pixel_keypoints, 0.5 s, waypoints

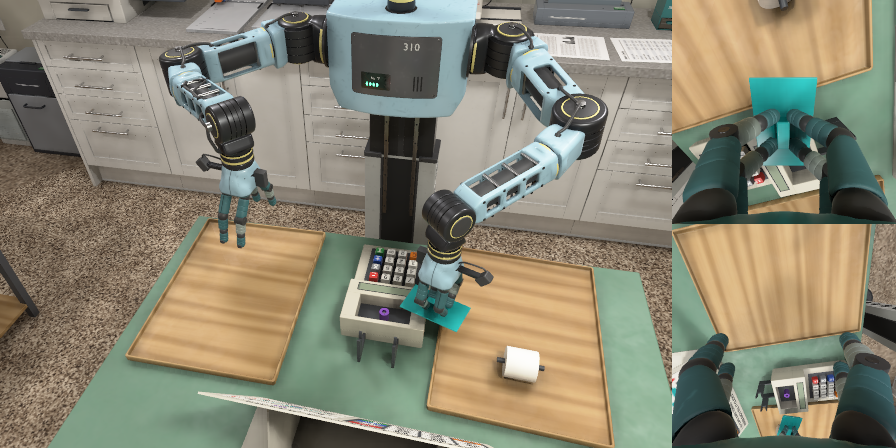R -173 -13 1049, 4 75 66, 37 -62 69, 112, tips 19 -66 131, 19 66 131, -19 66 131, -19 -66 131. L 196 152 1019, 4 75 66, -56 56 -60, 6, tips 18 10 131, 19 -12 131, -19 -13 131, -19 12 131. Base. Camera 909, -4 -75 -66

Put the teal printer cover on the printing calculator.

R403415500t500500500i500500500m500500500r500500500 L561540525558610524560599522t500497499i500507497m500510496r500491496 B500500500
